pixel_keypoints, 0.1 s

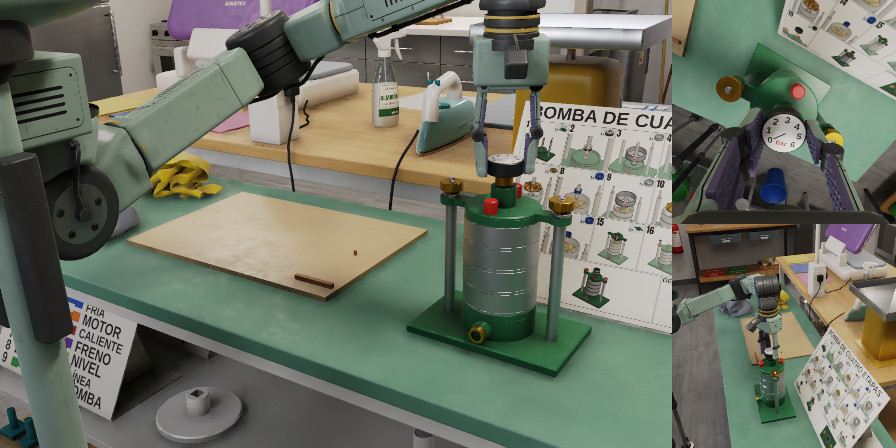R 209 -81 885, 4 93 36, 99 1 -15, 44. Base. Camera 495, -4 -93 -36

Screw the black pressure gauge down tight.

R671254500646396514687406486 B500500500
